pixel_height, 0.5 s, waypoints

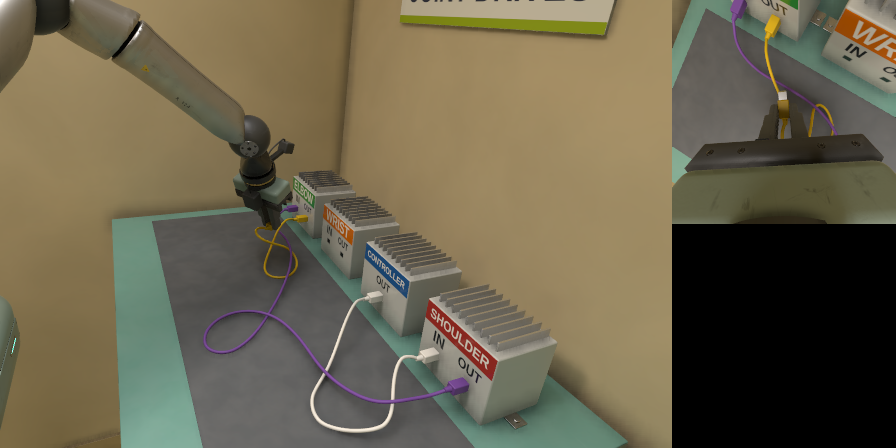R -110 401 890, 14 91 39, 87 7 -49, 15. Camera 484, 3 41 91, 100 -8 0

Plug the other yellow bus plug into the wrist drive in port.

R291227075496561496491
